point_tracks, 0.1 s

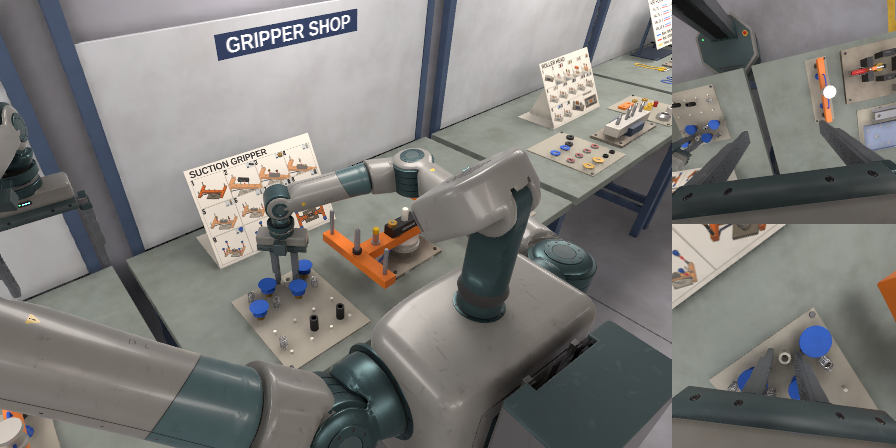R -137 154 1255, 2 80 60, 100 4 -8, 37. L -468 81 765, 2 80 59, -83 34 -44, 128. Base. Camera 887, -2 -81 -59
0: (282.3, 244.7, 1.184)
1: (276.0, 277.5, 1.258)
2: (296.1, 278.5, 1.253)
10: (30.8, 213.0, 0.694)
11: (10.3, 288.4, 0.732)
12: (106.0, 254.3, 0.798)
base: (0.000, 0.000, 0.000)

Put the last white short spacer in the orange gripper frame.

0: (282.6, 244.6, 1.184)
1: (282.7, 277.7, 1.257)
2: (289.8, 278.0, 1.255)
10: (30.9, 213.0, 0.694)
11: (10.5, 288.3, 0.733)
12: (106.1, 254.3, 0.798)
